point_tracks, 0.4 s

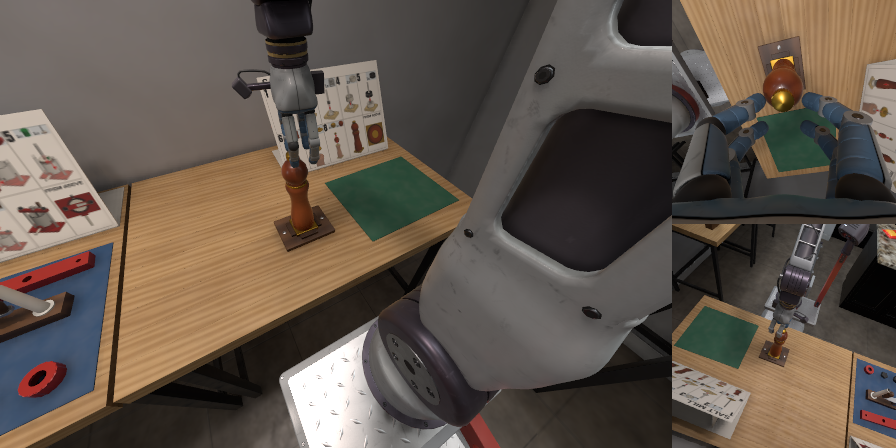R -71 -147 454, 0 65 76, -31 -72 62, 39, tips 19 -27 147, 18 28 147, -18 28 147, -18 -28 147. Camera 483, 0 -65 -76
0: (291.0, 83.5, 0.363)
1: (303.0, 158.1, 0.435)
2: (296.9, 142.9, 0.472)
3: (0.019, -0.027, 0.147)
4: (0.018, 0.028, 0.147)
5: (-0.018, 0.028, 0.147)
6: (-0.018, -0.028, 0.147)

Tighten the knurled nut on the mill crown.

0: (287.3, 81.3, 0.369)
1: (307.9, 152.2, 0.448)
2: (286.2, 143.2, 0.471)
4: (0.018, 0.027, 0.147)
5: (-0.018, 0.027, 0.147)
6: (-0.018, -0.027, 0.147)
